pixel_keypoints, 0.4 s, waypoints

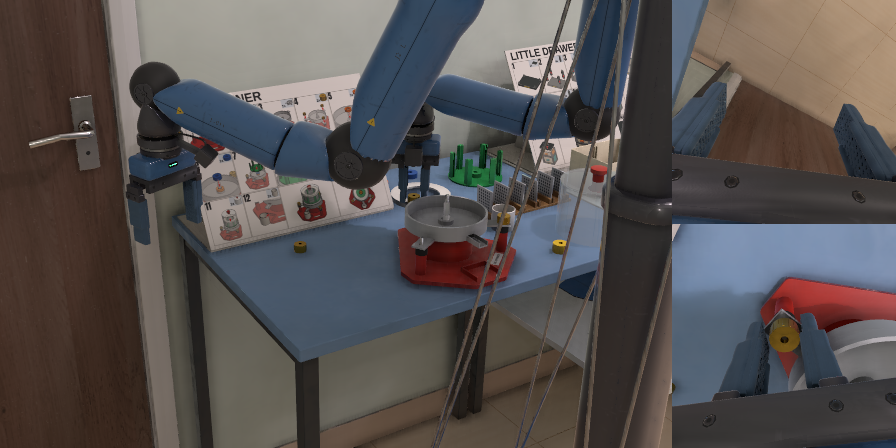R 154 -57 1714, 1 91 42, 99 6 -15, 30. L -266 1 1376, 1 91 42, -65 32 -69, 94. Base. Camera 749, -1 -91 -42

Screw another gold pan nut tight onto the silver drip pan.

R578370499572457495581454504 L326393500 B500500500
